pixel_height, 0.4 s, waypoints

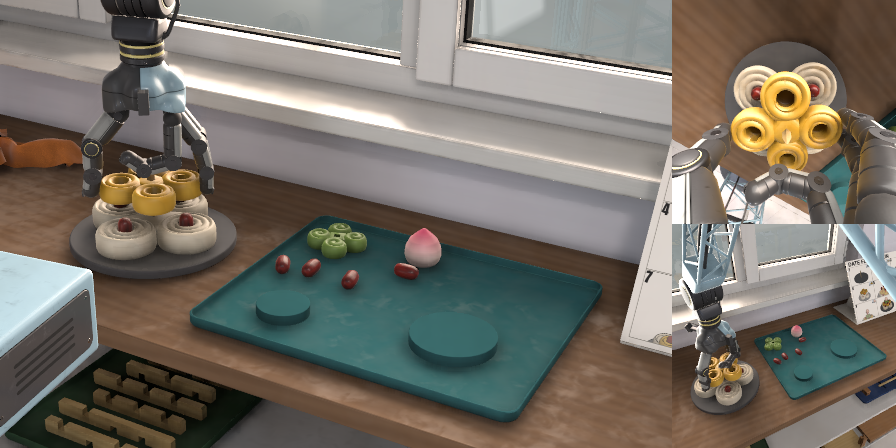R -250 614 1449, 0 100 0, 99 0 14, 138, tips 0 -80 176, 30 78 180, 0 81 180, -30 -25 119. Camera 716, 1 42 91, 100 -2 0

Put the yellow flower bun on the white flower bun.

R148186092500500500485t500512503i500490502m500488503r500500500
